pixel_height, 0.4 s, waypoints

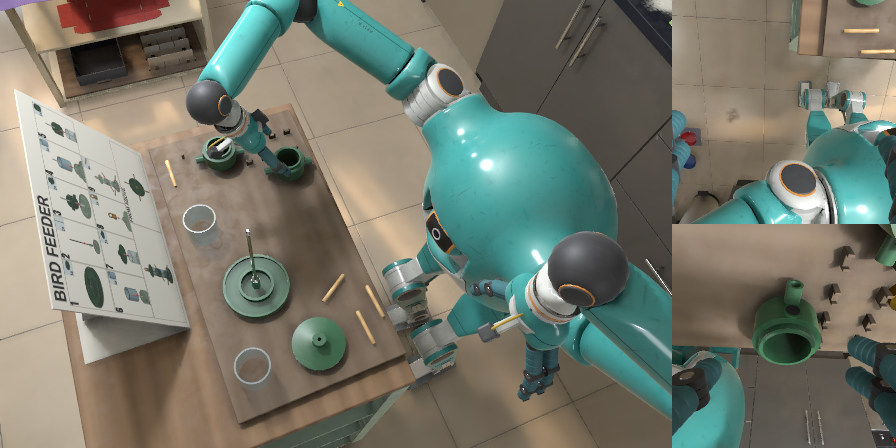R -65 914 647, 41 88 23, -51 1 86, 86, tips 0 -52 145, 12 51 147, -12 51 147. L 276 705 210, 0 100 0, -37 0 93, 126, tips 0 75 145, 12 -74 147, -12 -74 147. Base. Camera 1019, 6 88 47, 100 -7 0

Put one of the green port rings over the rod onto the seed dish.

R286161047500499500501t500500500i500500500m500500500 L504336314 B500500500
